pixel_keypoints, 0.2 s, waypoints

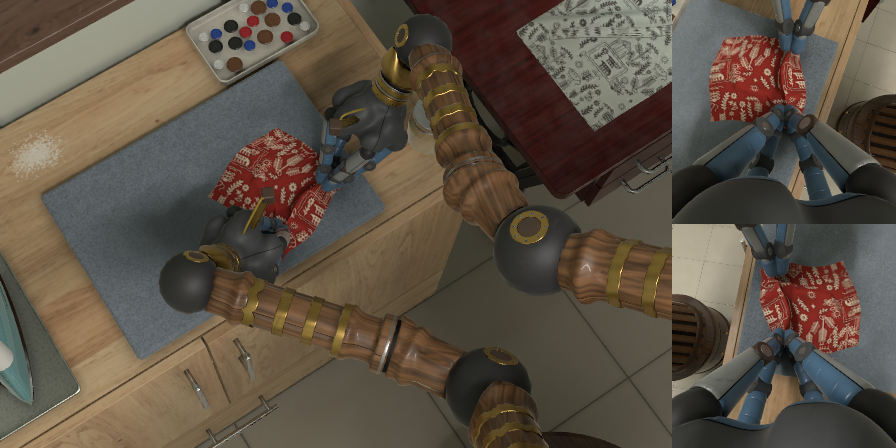R -8 -78 1777, -47 65 60, -7 -70 71, 4, tips 0 -11 184, 9 2 183, 2 13 182, -10 -1 183. L -97 15 1742, 34 -22 91, 91 -18 -38, 0, tips 0 10 183, 10 1 184, 1 -10 183, -11 2 181. Camera 1713, 2 -33 -94

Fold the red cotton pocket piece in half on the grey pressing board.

R531342493495427494494415493t500519491i479499490m498480489r519501490 L405538493t500471484i462499477m499535478r532498478
